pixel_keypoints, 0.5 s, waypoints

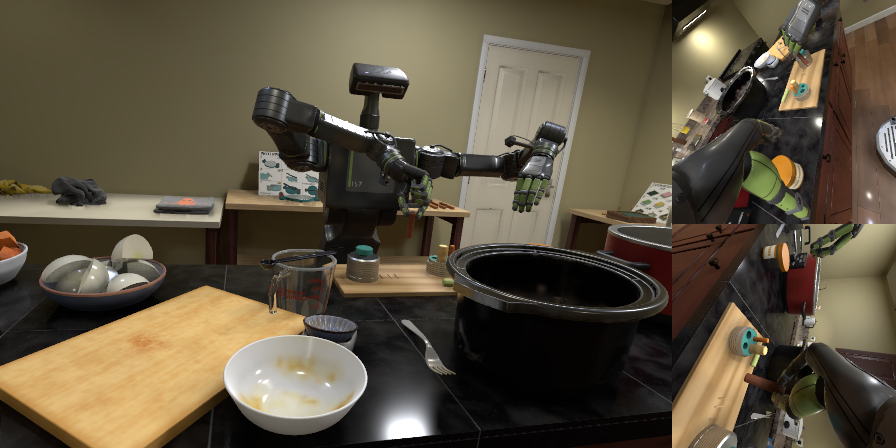R 185 -26 972, -18 81 -56, 98 11 -15, 3, tips 15 32 124, 16 57 126, 7 44 66, -10 42 59, -22 41 54. L 517 -53 1127, -8 97 22, 61 -13 78, 96, tips 15 12 123, 21 -106 124, 4 -106 125, -13 -107 122, -28 -104 102. Base. Camera 325, 8 -97 -22

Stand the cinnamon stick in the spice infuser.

R591445534599486507606486512t501508498i501493498m500500500r500501499l501500499 L693405500 B500500500
